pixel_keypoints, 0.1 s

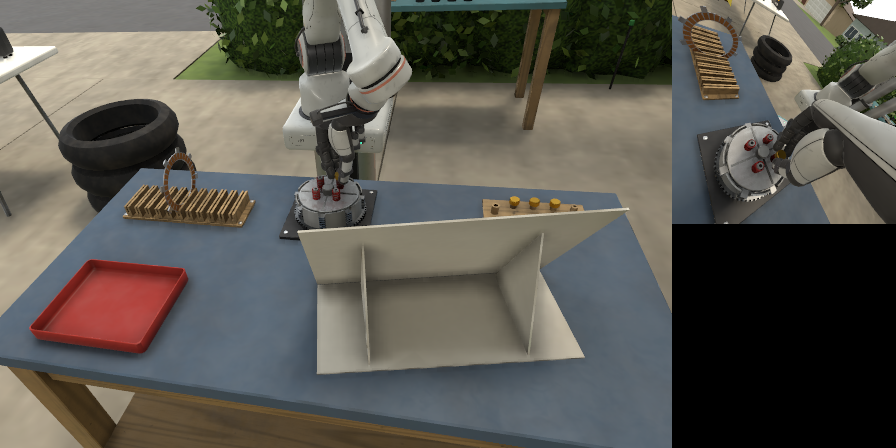R 8 -111 970, 8 77 63, -47 -53 70, 11, tips 22 50 176, 34 81 178, 9 83 177, -14 57 87, -30 57 78. Base. Camera 636, -7 -77 -64

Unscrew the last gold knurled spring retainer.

R499346501507424507499419495t500512496i499494498m500496498r500501496l500501497 B500500500
